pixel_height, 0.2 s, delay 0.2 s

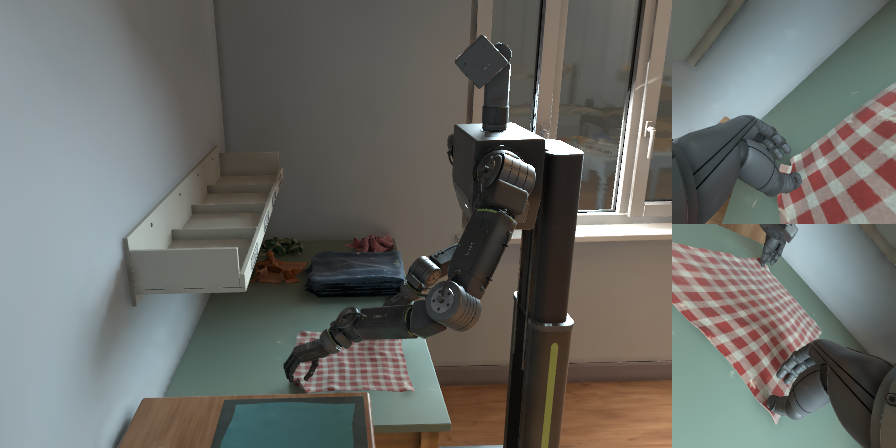R 152 847 1574, 0 100 0, -99 0 -14, 23, tips 13 21 104, 18 57 105, 3 58 105, -10 58 102, -23 60 92. L -115 840 1332, -27 96 -3, 96 28 8, 26, tips 13 -20 104, 17 -59 105, 3 -58 105, -11 -59 102, -23 -61 92. Base. Camera 867, -1 31 95, 100 2 0

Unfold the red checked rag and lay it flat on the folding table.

R393331016500500500499t500500500i500499500m500500500l500501500 L298375025500500500501t500500500i500500500m500500501r500501500l500500500 B500500500
